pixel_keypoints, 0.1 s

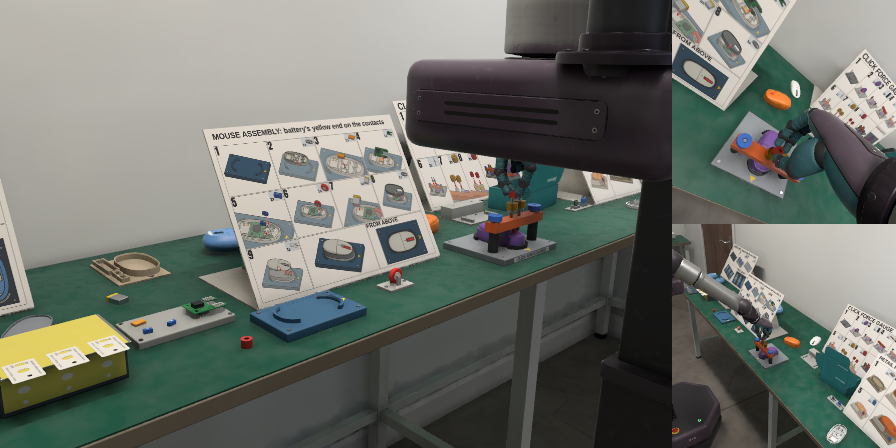R 346 -68 1221, -1 97 26, -65 -20 73, 7, tips 15 34 124, 24 57 125, 6 55 125, -10 42 58, -21 41 53. Base. Camera 1187, 1 -96 -27

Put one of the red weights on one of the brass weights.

R681359501679453503672451499t500505499i499496499m500498499r500500500l500500500 B500500500
